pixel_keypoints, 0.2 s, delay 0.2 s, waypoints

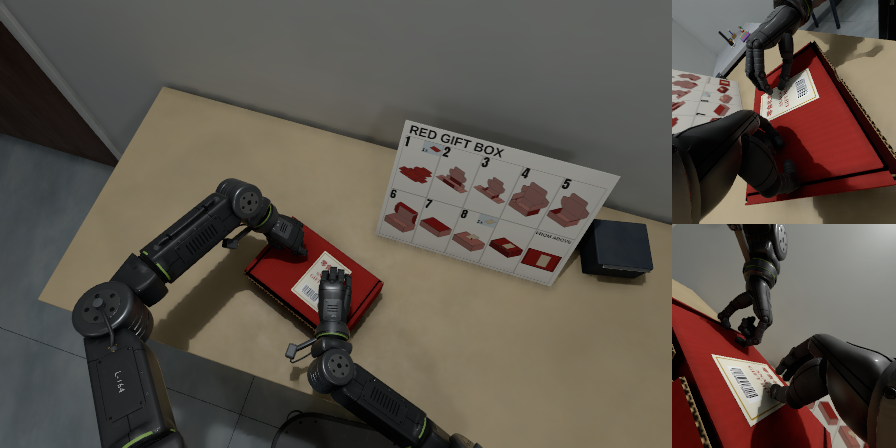R -15 121 963, 2 -29 96, 3 -96 -29, 13, tips 13 28 103, 18 53 105, 3 53 105, -10 54 102, -23 55 92. L -108 58 1010, -8 37 93, -95 -31 5, 11, tips 14 -23 91, 14 -56 92, 5 -36 62, -9 -34 56, -18 -33 50. Base. Camera 1027, 0 -39 -92

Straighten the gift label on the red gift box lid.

R496624504498600507498568502t495482502i500499500m500499500r500499500l500499500 L449511508443535507458543507t500500500i498490505m500500500r500500500l500500500 B500500500
